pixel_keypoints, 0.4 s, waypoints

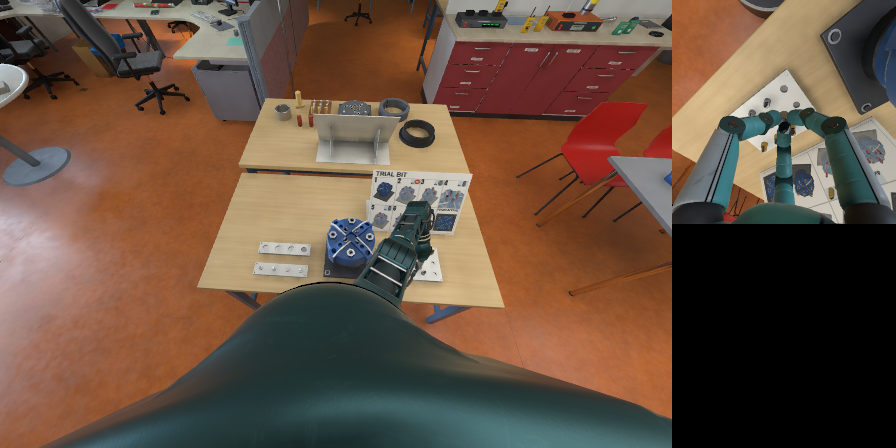R 280 139 864, 0 53 85, -32 -81 50, 11, tips 0 -13 152, 12 7 152, -13 7 152. Camera 961, 0 -53 -85

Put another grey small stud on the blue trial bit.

R580516489566537501562532488t500510495i487492492m513492493
